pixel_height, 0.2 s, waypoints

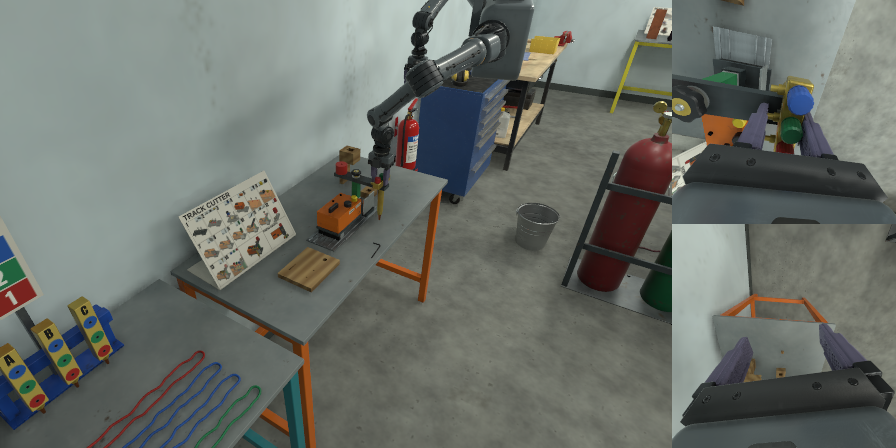R 400 655 2214, 0 100 0, 95 0 -31, 94. L 172 869 1571, 0 100 0, 84 0 -55, 44. Base. Camera 1079, -1 57 82, 100 1 0

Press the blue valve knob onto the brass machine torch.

R415081424 L379179212500500500514 B500500500
